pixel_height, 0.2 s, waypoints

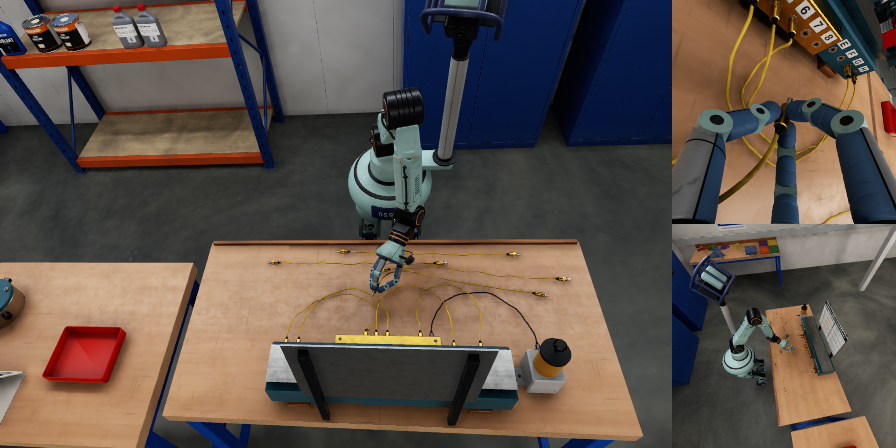R 9 1221 721, -46 48 -74, -88 -35 32, 9, tips 0 -12 146, 10 5 145, -11 9 147. Base. Camera 1310, -8 78 62, 100 10 0

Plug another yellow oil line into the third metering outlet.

R381293082494486495491t500503499i494497497m505497498
